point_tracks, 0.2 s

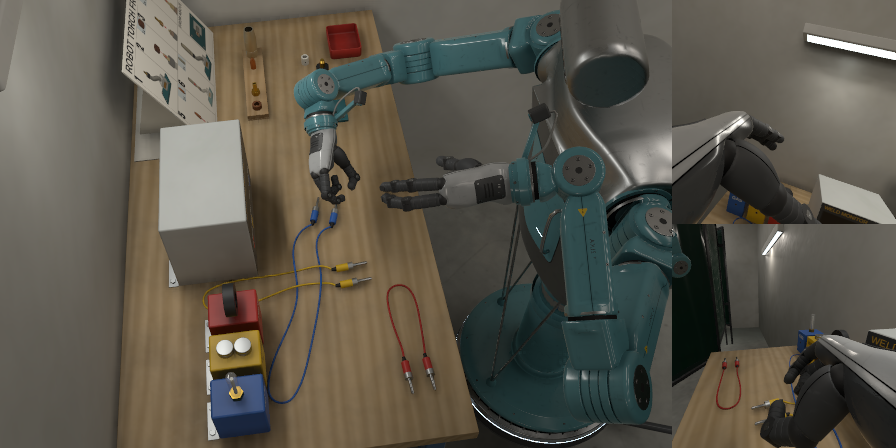R 25 -52 1414, 53 79 30, -48 57 -67, 15, tips 18 26 106, 17 68 107, 6 44 74. L 117 -69 1056, -65 -17 74, 73 -41 55, 96, tips 15 12 123, 21 -106 124, 4 -106 125. Base. Camera 1244, -3 -59 -80
0: (314.4, 145.0, 1.378)
1: (352.0, 191.2, 1.426)
2: (343.6, 201.1, 1.403)
3: (0.018, 0.026, 0.106)
4: (0.017, 0.068, 0.107)
5: (0.006, 0.044, 0.074)
10: (482.0, 186.2, 0.967)
11: (441.9, 160.6, 1.087)
12: (387.9, 190.3, 1.024)
13: (0.015, 0.012, 0.123)
14: (0.021, -0.106, 0.124)
15: (0.004, -0.106, 0.125)
base: (0.000, 0.000, 0.000)

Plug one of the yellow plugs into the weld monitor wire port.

0: (303.8, 181.1, 1.362)
1: (339.3, 219.4, 1.434)
2: (333.2, 232.1, 1.413)
5: (0.006, 0.043, 0.074)
10: (482.2, 186.4, 0.967)
11: (442.1, 160.5, 1.087)
12: (388.1, 190.2, 1.024)
